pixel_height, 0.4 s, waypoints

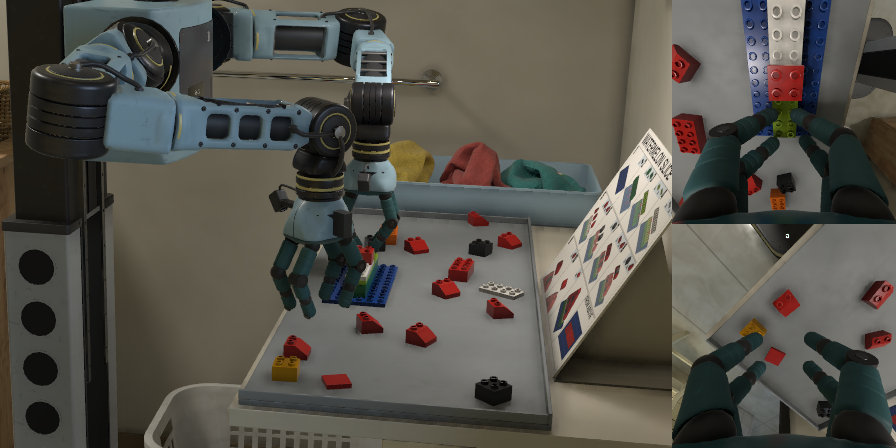R -10 459 1348, 0 100 0, 74 -1 67, 42, tips 18 -30 131, 19 29 131, -19 30 131, -19 -29 131. L 65 489 1735, 0 100 1, -99 0 16, 11, tips 18 14 131, 19 -14 131, -19 -13 131, -19 26 136. Base. Camera 559, 1 26 97, 100 -3 0

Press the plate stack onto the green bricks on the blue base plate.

R316298100500500500501t500499500i500501500m500500500r500500500 L366226096500500500501t500500500i500500500m500499500r500488495 B500500500
